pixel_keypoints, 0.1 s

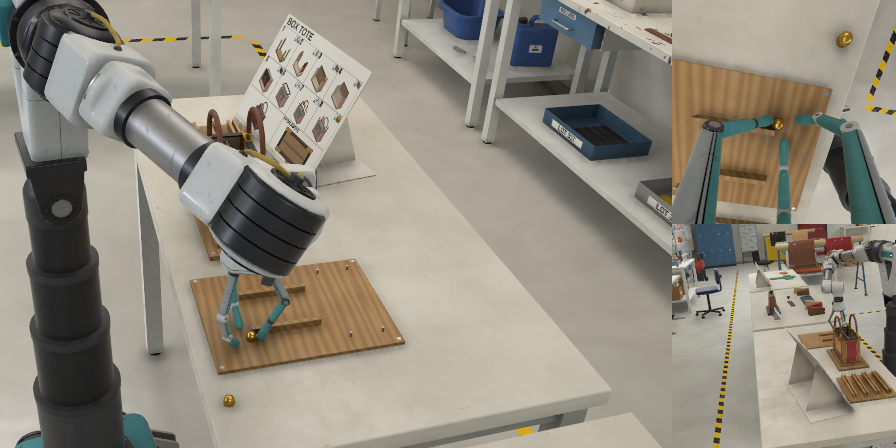R -154 184 1383, -8 84 53, -100 -8 -2, 38, tips 0 -26 199, 22 13 199, -22 13 199. Base. Camera 909, 8 -85 -53

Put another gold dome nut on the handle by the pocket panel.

R410575500423662500394658500t500505499i494497499m506497499 B500500500
